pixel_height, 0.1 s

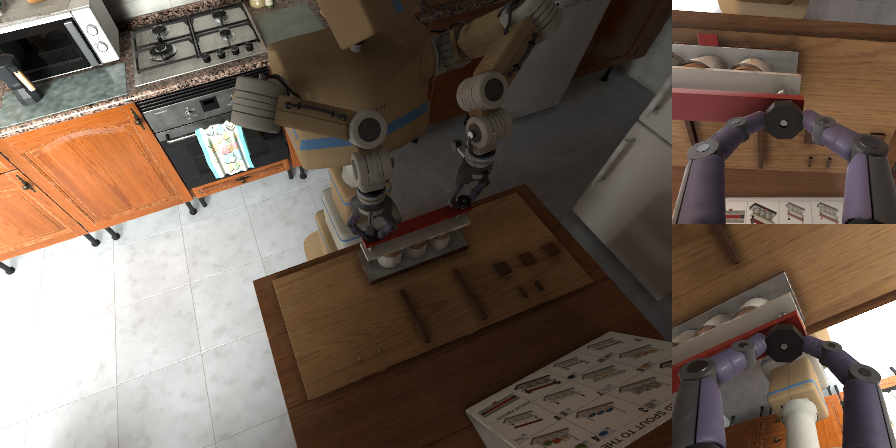R 32 769 502, 1 100 0, -99 1 12, 27, tips 0 -22 145, 0 21 146. L 271 769 593, 0 100 0, 90 0 44, 27, tips 0 22 145, 0 -21 146. Base. Camera 963, -6 82 57, 100 7 0

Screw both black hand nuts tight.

R370232194500522500485t500525489i500464482 L464199194500517500486t500476489i500536482 B500500500
